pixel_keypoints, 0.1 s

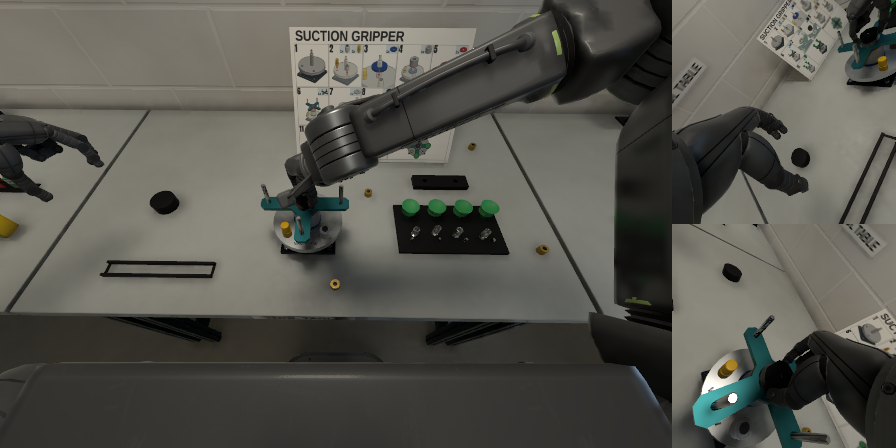R -59 -53 466, 0 54 84, -57 -69 44, 20, tips 12 17 104, 13 62 105, 6 38 53, -8 35 48, -18 34 43. L -398 -71 368, 0 54 84, -42 76 -49, 64, tips 12 -1 105, 20 -78 105, 5 -78 105, -9 -34 56, -18 -33 50. Base. Head 0 57. Camera 493, 0 -54 -84

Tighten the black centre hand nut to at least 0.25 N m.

R459379497473464501463448494t500500500i500501500m500499501r500499501l500499501 L139311499204459496260400502t500500500i500500500m500500500r500500500l500500500 B500500500
